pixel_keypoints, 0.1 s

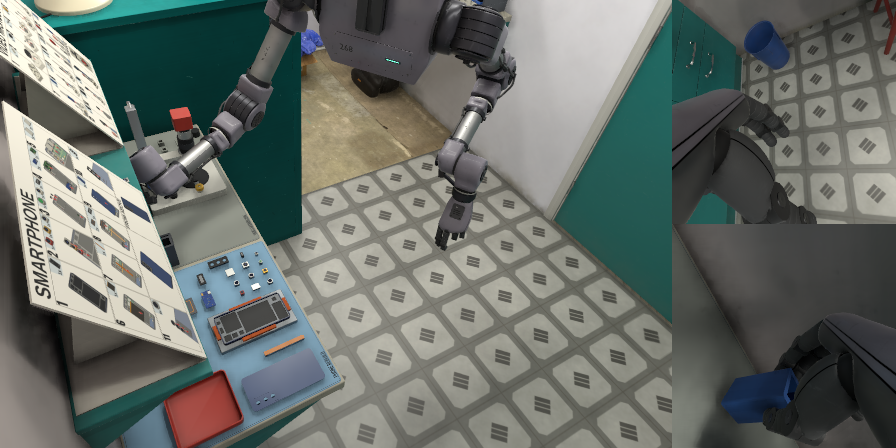R -634 -38 1264, -48 34 81, -76 29 -58, 30, tips 14 24 124, 22 69 125, 5 69 125, -12 42 56, -27 39 52. L 333 23 1404, 20 46 87, 50 -81 31, 79, tips 15 0 124, 25 -93 125, 5 -94 126, -11 -40 66, -27 -38 59. Base. Camera 1857, 5 -68 -73

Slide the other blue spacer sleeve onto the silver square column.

R283452495284477491271482497t504531489i499484496m500485494r500500500l500500500 L611481500619488501604532499t500500500i500499500m500500500r500499499l500500500 B500500500
